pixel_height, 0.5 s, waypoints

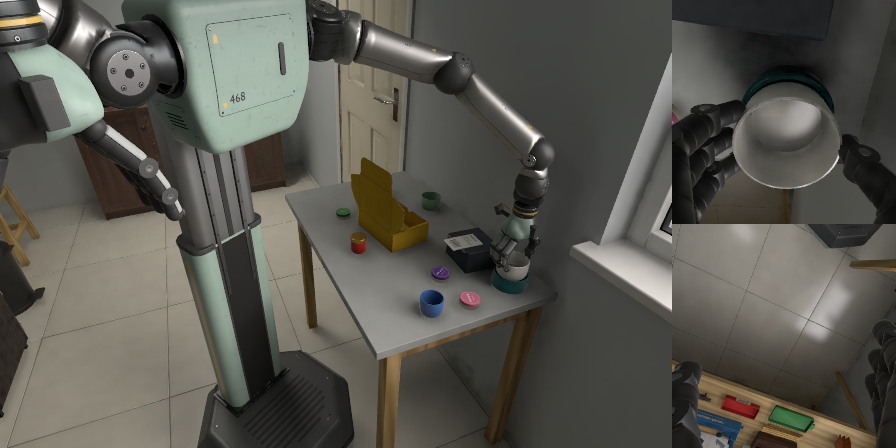R -224 182 292, 0 100 0, 64 0 77, 126, tips 0 -75 145, 23 74 147, 0 74 147, -23 74 147. L 471 699 913, 0 100 -1, 94 0 33, 76, tips 0 49 145, 23 -37 146, 0 -44 146, -23 -38 147. Base. Camera 788, -2 53 85, 100 3 0

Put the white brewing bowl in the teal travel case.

R079230606500500500500 L511266064500500500485t500483499i500509499m500509500r500509499 B500500500
